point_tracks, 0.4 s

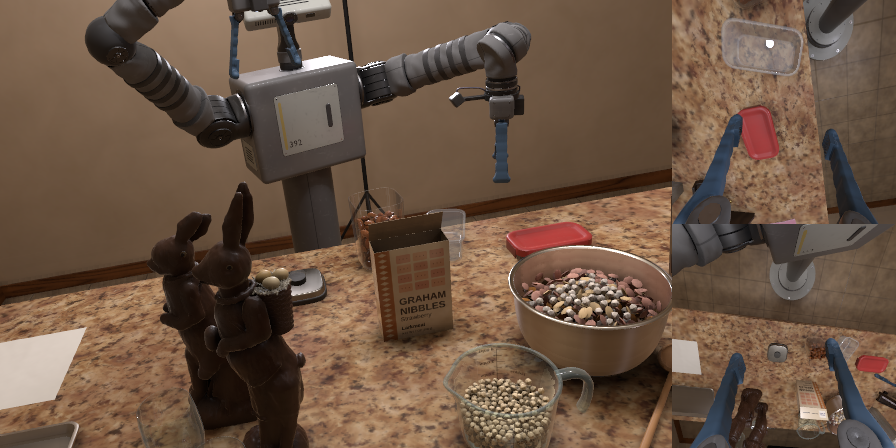R -151 -336 1239, 13 89 43, 90 -28 32, 124. L 361 -128 1268, 12 89 44, 23 -45 86, 124. Camera 645, -13 -89 -43
0: (253.7, 6.6, 1.188)
1: (232.0, 72.5, 1.216)
2: (295.5, 59.3, 1.262)
10: (500.3, 110.9, 1.215)
11: (499.4, 152.9, 1.330)
12: (500.7, 177.1, 1.206)

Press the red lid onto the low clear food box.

0: (253.7, 6.7, 1.187)
1: (232.0, 72.6, 1.216)
2: (295.5, 59.3, 1.262)
10: (538.6, 148.9, 1.188)
11: (525.7, 189.8, 1.304)
12: (550.5, 216.1, 1.174)
